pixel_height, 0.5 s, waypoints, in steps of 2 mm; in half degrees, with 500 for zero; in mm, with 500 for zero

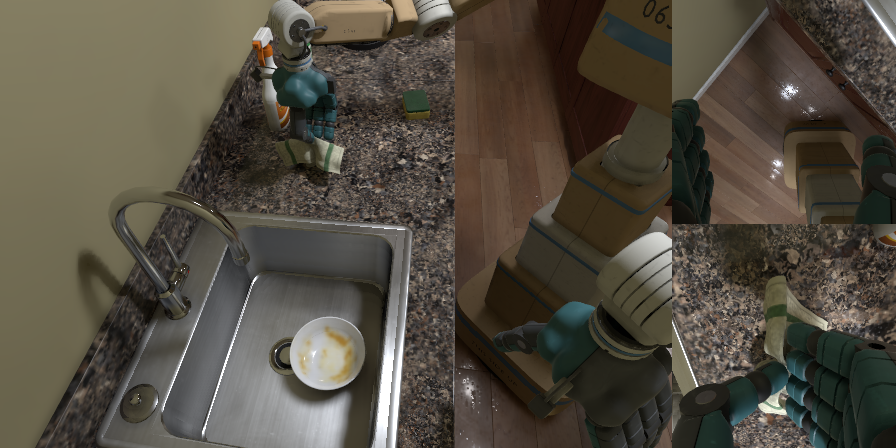R -117 668 840, 1 100 -1, 31 0 95, 0, tips 0 -9 176, 43 13 182, 14 13 182, -14 13 182, -43 13 182. L 252 613 199, 0 100 0, -58 0 82, 156, tips 0 97 180, 43 -93 183, 14 -93 183, -14 -93 183, -43 -93 183. Camera 1650, -6 77 64, 100 8 0

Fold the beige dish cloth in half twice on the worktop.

R307143482500500501500t500509495i500495498m500495498r500494498l500495498 L563393518500500500500
